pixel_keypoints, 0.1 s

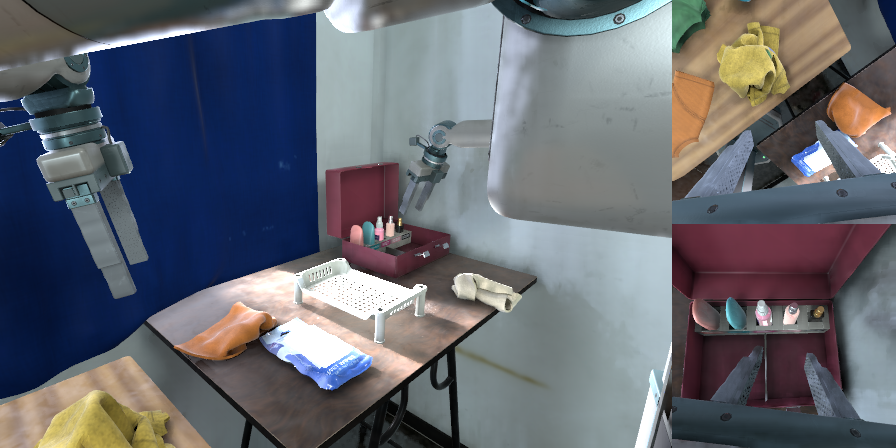R 241 -51 1288, -25 78 58, 81 -16 56, 60. L -269 59 528, 17 91 37, -28 -32 91, 90. Base. Camera 461, 1 -96 -27

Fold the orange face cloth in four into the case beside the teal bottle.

R588427500 L254440525294543520296587547 B500500500
